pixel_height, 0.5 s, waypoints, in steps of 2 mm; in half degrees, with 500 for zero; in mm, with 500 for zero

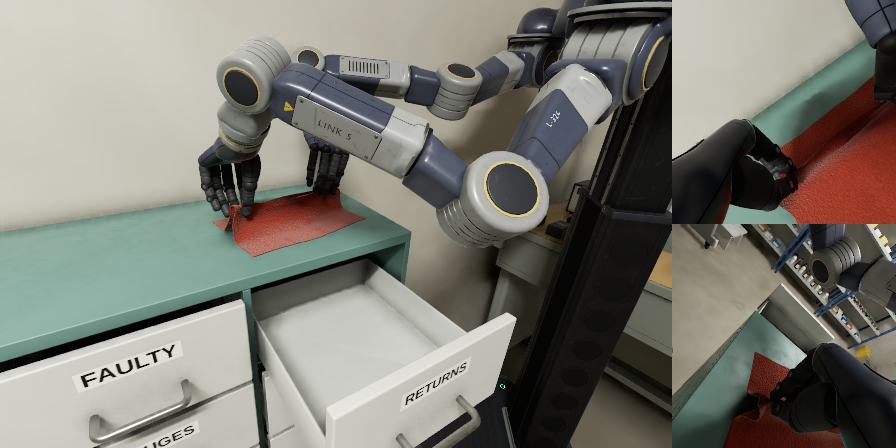R -9 216 636, -10 99 -8, 49 -2 -87, 0, tips 14 39 125, 22 51 126, 2 47 126, -12 47 122, -28 49 109. L -148 217 527, -1 100 1, 60 1 -80, 0, tips 16 -39 124, 22 -50 126, 5 -49 125, -12 -47 122, -27 -49 110. Camera 1285, 1 42 91, 100 -3 0

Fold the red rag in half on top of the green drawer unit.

R347180550491503515500t506536481i497478489m504489494l500500500 L253199550499503517500t503465481i496521490m500509495r500500500l500500500
